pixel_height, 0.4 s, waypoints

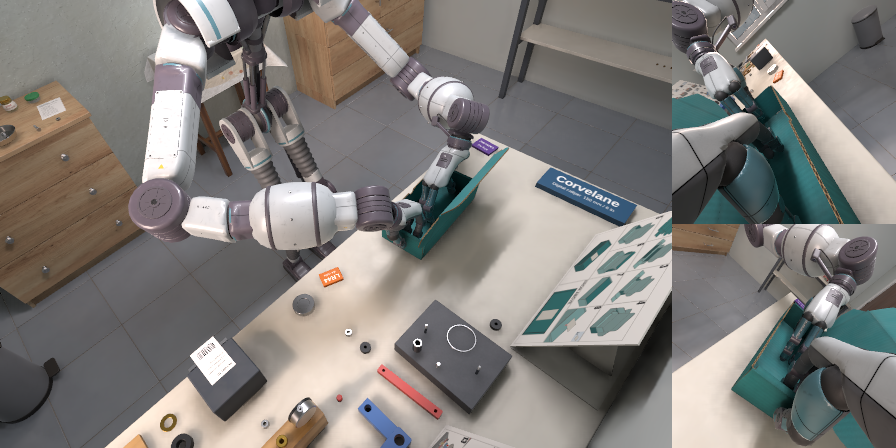R 98 864 643, 11 99 -9, 67 0 74, 6, tips 22 44 151, 30 69 153, 6 72 152. L 211 885 788, 10 99 -10, 66 1 76, 112, tips 20 8 153, 30 -125 155, 6 -125 154. Base. Camera 907, -8 77 63, 99 10 0

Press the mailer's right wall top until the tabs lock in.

R405240036500500500495t502515496i499491497m500498500 L436185083497488501490t501498500i500505500m500503500 B500500500
